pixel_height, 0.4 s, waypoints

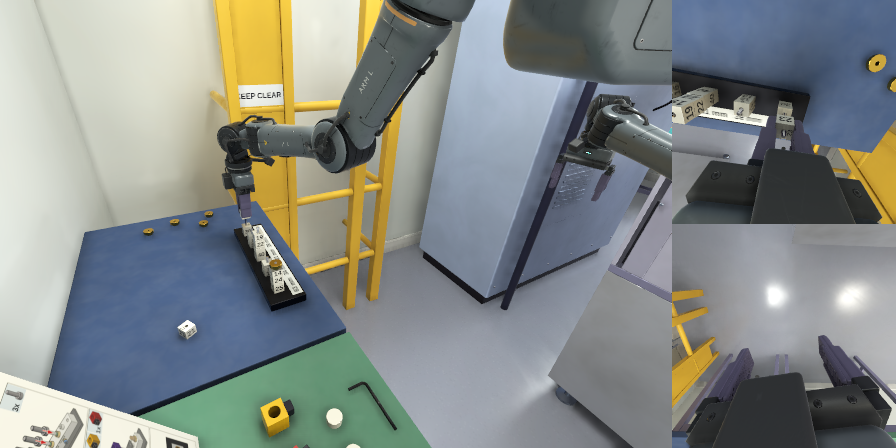R 664 341 822, 0 100 0, 64 0 -77, 94. L -246 438 825, 0 100 0, -47 0 88, 24. Base. Camera 538, 2 50 87, 100 -3 0

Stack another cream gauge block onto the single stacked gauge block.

R573188197 L245217075500500500476 B500500500
